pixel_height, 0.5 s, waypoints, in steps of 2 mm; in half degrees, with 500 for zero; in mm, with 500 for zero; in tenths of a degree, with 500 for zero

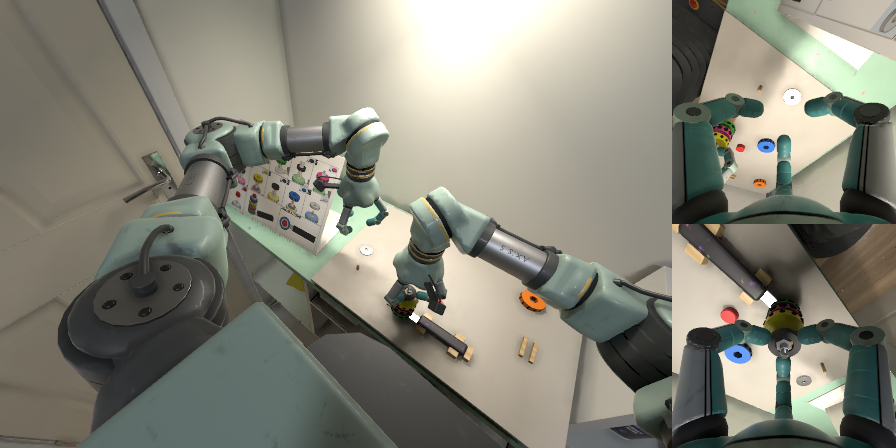R 159 512 276, 0 100 0, -91 0 42, 32, tips 0 -24 132, 23 11 131, -20 10 131. L 50 460 442, 0 100 0, -41 0 91, 49, tips 0 33 134, 28 -16 133, -28 -16 134. Base. Camera 1441, 0 72 69, 100 0 0

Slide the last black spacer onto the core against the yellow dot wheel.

R405295458500500500485t500502499i497498498m502498499 L355223490500500500501t500500500i500500500m500500500 B500500500
